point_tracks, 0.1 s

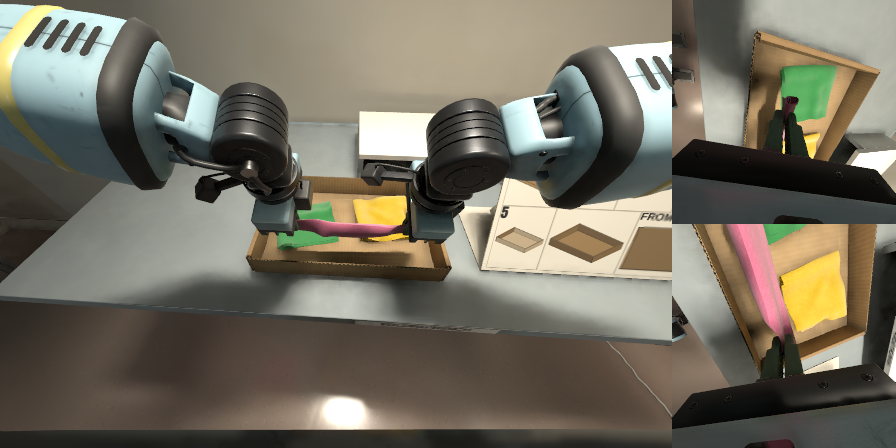R 133 5 432, 2 39 92, 6 -92 38, 4. L -78 -4 427, 2 40 91, 6 -91 40, 5. Base. Head 0 49. Camera 441, 0 -66 -75
0: (431.8, 192.7, 0.321)
1: (408.7, 232.3, 0.427)
2: (408.0, 219.9, 0.437)
10: (274.5, 183.7, 0.317)
11: (292.3, 214.4, 0.432)
12: (290.5, 227.2, 0.422)
base: (0.000, 0.000, 0.000)
head: (-0.002, 0.850)

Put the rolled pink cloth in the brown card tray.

0: (438.3, 201.6, 0.333)
1: (414.0, 235.2, 0.442)
2: (413.3, 225.2, 0.449)
10: (289.3, 190.9, 0.331)
11: (302.2, 220.3, 0.445)
12: (300.6, 231.9, 0.435)
